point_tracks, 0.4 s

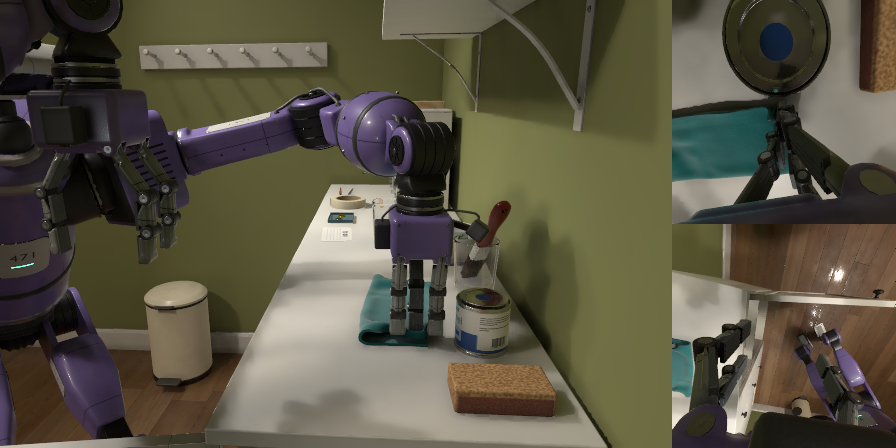R -252 21 554, 1 97 25, -100 -1 8, 100. L 116 141 718, 1 97 26, -5 26 -97, 0. Camera 348, -1 -97 -25
0: (93.7, 132.1, 0.523)
1: (160.4, 242.1, 0.549)
2: (56.5, 240.8, 0.558)
10: (417.7, 240.8, 0.687)
11: (415.8, 323.5, 0.708)
12: (414.4, 317.4, 0.728)

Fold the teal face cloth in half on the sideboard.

0: (93.4, 132.1, 0.523)
1: (160.3, 242.0, 0.549)
2: (56.4, 240.9, 0.558)
10: (414.7, 232.3, 0.685)
11: (413.0, 316.2, 0.704)
12: (411.3, 308.9, 0.728)
